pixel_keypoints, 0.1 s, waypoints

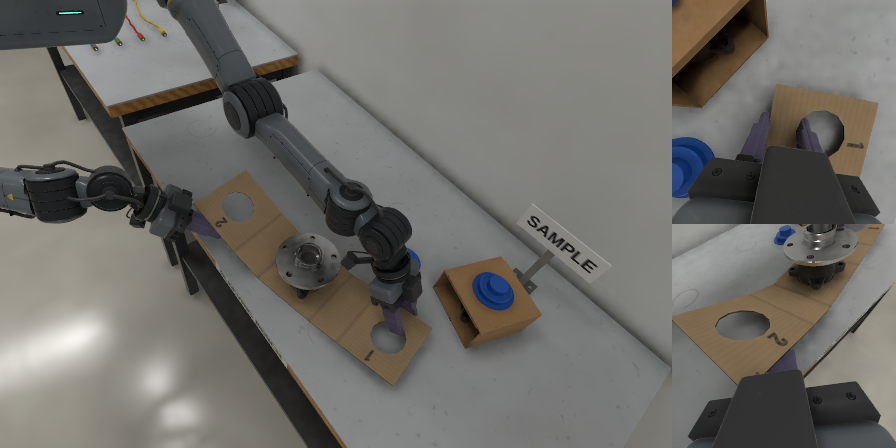R -243 14 816, 74 37 57, 7 79 -61, 0. L 129 183 769, 23 81 55, -62 55 -55, 39. Base. Camera 710, 14 -61 -78

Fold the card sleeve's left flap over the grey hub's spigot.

R325474500 L556563488559648490574619486 B500500500
